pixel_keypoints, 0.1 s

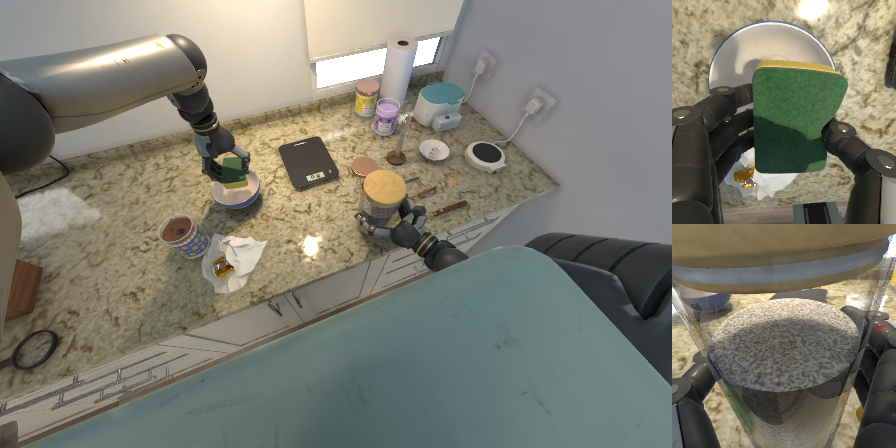R 104 -47 638, -66 -59 46, 75 -57 34, 89, tips 0 -53 145, 23 53 147, 0 54 147, -23 55 147. L -300 -152 686, 0 50 87, 98 -16 9, 48, tips 0 37 145, 23 -29 147, 0 -29 147, -23 -29 147. Camera 642, 0 -51 -86

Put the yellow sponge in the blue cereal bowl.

R574514496525487501549458493t500523499i500487501m500488500r500488500 L378379529404425523386429525t500495500i500503499m500503500r500502500
